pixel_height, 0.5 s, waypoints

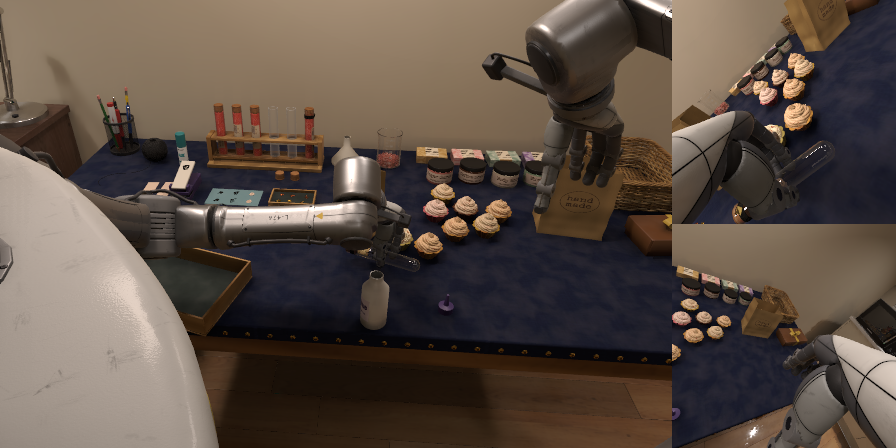R 305 320 591, 0 100 0, 75 0 66, 104, tips 9 -10 133, 25 112 135, 7 113 135, -11 113 131. L 109 592 798, 0 100 0, -50 0 -87, 19, tips 15 -30 134, 25 -65 135, 6 -65 136, -11 -65 132. Camera 631, 1 55 84, 100 -2 0

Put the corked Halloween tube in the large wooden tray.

R560186310500500500500 L383246059500500500485t501479493i499512496m500506498r500504498
